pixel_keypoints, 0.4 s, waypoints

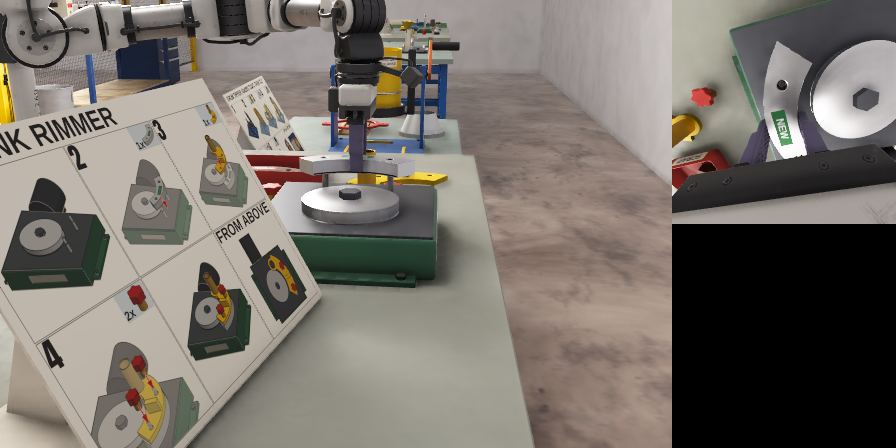R 34 -100 1159, 0 96 29, -13 29 -95, 39. Base. Camera 369, -1 -95 -31

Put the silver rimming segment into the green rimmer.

R522296503522406498519416507 B500500500
